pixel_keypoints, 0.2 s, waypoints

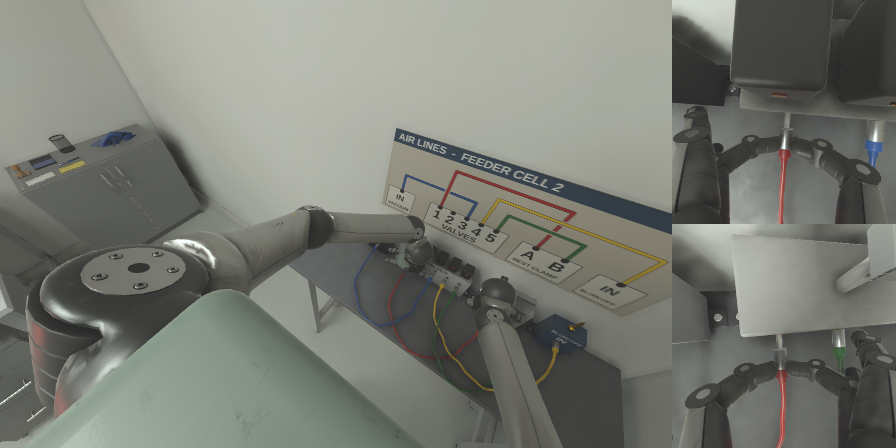R 494 293 761, 39 51 77, 76 29 -58, 7, tips 0 -16 129, 23 78 145, 0 9 131, -23 78 145. L 268 163 879, 13 37 92, 80 51 -32, 7, tips 0 15 129, 23 -87 141, 0 -10 132, -23 -77 145. Base. Camera 807, 0 -67 -74

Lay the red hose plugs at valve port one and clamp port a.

R653619501642628504656636497t500498500i500500500m500502500r500500500 L575552501574567499565559503t500502500i500499500m500498500r500500500 B500500500
